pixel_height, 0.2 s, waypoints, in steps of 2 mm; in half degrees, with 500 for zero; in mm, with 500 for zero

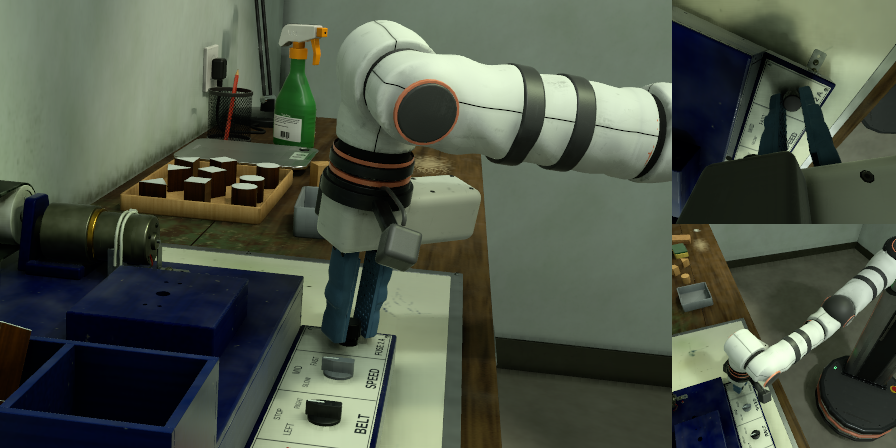R 23 283 737, -10 99 14, 85 1 53, 18. Camera 1091, 2 26 96, 100 -7 0

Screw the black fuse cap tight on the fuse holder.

R339322404499505501491
